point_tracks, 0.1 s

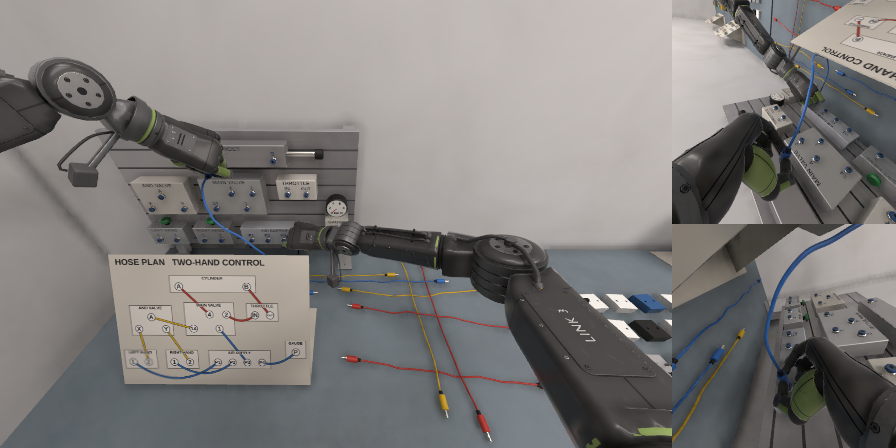R -115 66 688, -22 19 96, -96 -18 -19, 3, tips 17 34 106, 20 57 108, 7 45 63, -10 43 56, -21 42 51. L -266 -110 487, -18 11 98, -97 -21 -15, 4, tips 17 -32 107, 19 -56 108, 7 -45 63, -10 -43 56, -22 -42 51. Base. Head 0 37. Camera 1451, 0 -79 -61
0: (300.7, 240.1, 0.573)
1: (301.3, 245.3, 0.690)
2: (294.0, 244.0, 0.686)
3: (0.017, 0.034, 0.106)
4: (0.020, 0.057, 0.108)
5: (0.007, 0.045, 0.063)
6: (-0.010, 0.043, 0.056)
7: (-0.021, 0.042, 0.051)
10: (186.6, 148.1, 0.369)
11: (206.9, 171.1, 0.485)
12: (218.3, 173.7, 0.488)
13: (0.017, -0.032, 0.107)
14: (0.019, -0.056, 0.108)
15: (0.007, -0.045, 0.063)
16: (-0.010, -0.043, 0.056)
17: (-0.022, -0.042, 0.051)
base: (0.000, 0.000, 0.000)
head: (0.000, 0.649)

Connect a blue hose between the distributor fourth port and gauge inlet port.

0: (300.7, 240.2, 0.573)
1: (300.9, 245.2, 0.690)
2: (294.4, 244.2, 0.686)
3: (0.017, 0.038, 0.104)
4: (0.020, 0.052, 0.105)
10: (186.5, 148.1, 0.369)
11: (207.6, 171.2, 0.485)
12: (217.5, 173.5, 0.488)
13: (0.017, -0.034, 0.105)
14: (0.020, -0.050, 0.104)
16: (-0.010, -0.042, 0.057)
17: (-0.022, -0.042, 0.052)
